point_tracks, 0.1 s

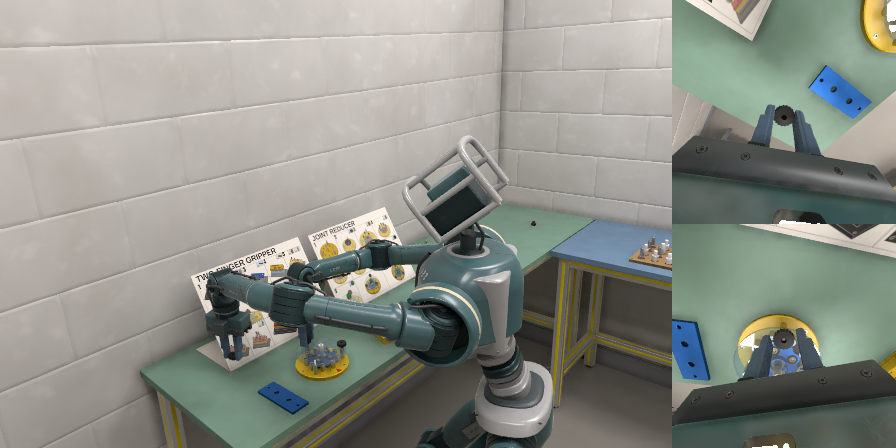R -86 340 1544, 6 95 32, 38 -32 87, 34. L -273 345 1380, 6 95 31, 92 6 -39, 26. Base. Camera 861, -6 -95 -31
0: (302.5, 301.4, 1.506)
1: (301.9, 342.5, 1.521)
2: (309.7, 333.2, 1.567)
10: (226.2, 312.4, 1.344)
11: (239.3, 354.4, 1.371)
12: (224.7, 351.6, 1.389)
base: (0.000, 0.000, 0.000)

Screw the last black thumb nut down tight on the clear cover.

0: (302.4, 301.3, 1.506)
1: (304.1, 339.5, 1.535)
2: (307.6, 335.9, 1.553)
10: (226.2, 312.3, 1.344)
11: (235.2, 353.6, 1.376)
12: (228.8, 352.3, 1.384)
